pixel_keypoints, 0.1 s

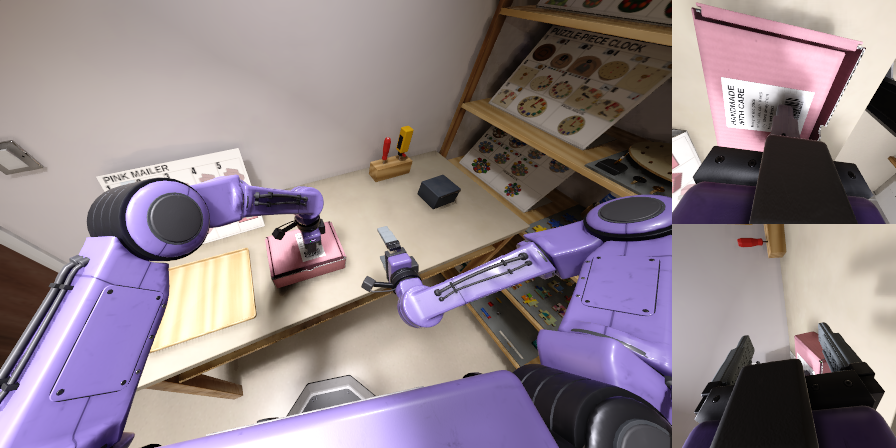R 138 61 635, -16 -53 83, 18 81 55, 94. L -79 78 728, 0 64 77, 32 73 -60, 0. Base. Camera 693, 0 -64 -77

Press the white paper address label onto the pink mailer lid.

R564576501 L471497490476539487473528495 B500500500
